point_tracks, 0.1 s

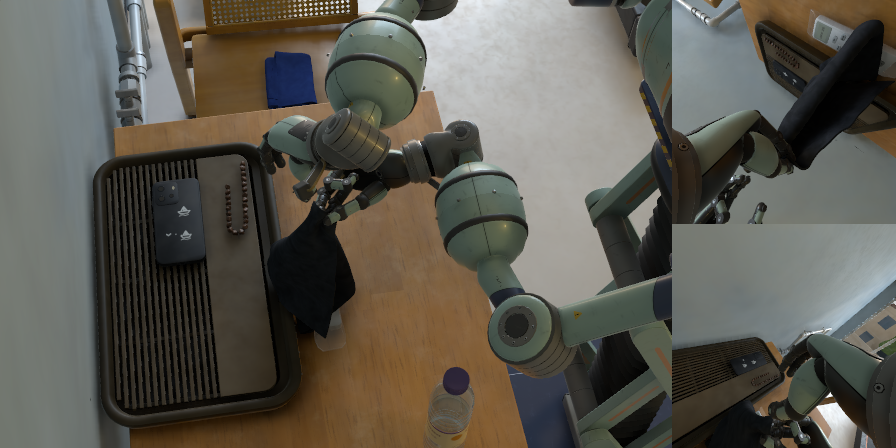R -63 -62 1510, -4 51 86, -65 -67 36, 48, tips 15 15 124, 23 78 125, 6 78 125, -10 40 66. L -13 -12 1584, -66 62 -41, 69 30 -66, 0, tips 15 -39 125, 24 -49 125, 7 -49 127, -10 -43 56. Camera 1578, 0 -56 -83
0: (290.0, 126.5, 1.406)
1: (304.9, 193.8, 1.497)
2: (273.7, 161.6, 1.522)
3: (0.015, 0.015, 0.124)
4: (0.023, 0.078, 0.125)
5: (0.006, 0.078, 0.125)
6: (-0.010, 0.040, 0.066)
10: (380.0, 164.7, 1.634)
11: (331.0, 216.8, 1.577)
12: (321.5, 212.7, 1.591)
13: (0.015, -0.039, 0.125)
14: (0.024, -0.049, 0.125)
15: (0.007, -0.049, 0.127)
16: (-0.010, -0.043, 0.056)

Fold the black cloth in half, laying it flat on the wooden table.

0: (290.0, 126.6, 1.406)
1: (304.8, 193.7, 1.497)
2: (273.9, 161.9, 1.522)
3: (0.015, 0.016, 0.124)
4: (0.024, 0.078, 0.125)
6: (-0.010, 0.041, 0.067)
10: (380.0, 164.7, 1.634)
11: (331.0, 216.8, 1.577)
12: (321.5, 212.7, 1.590)
13: (0.020, -0.079, 0.105)
14: (0.019, -0.034, 0.117)
15: (0.004, -0.030, 0.115)
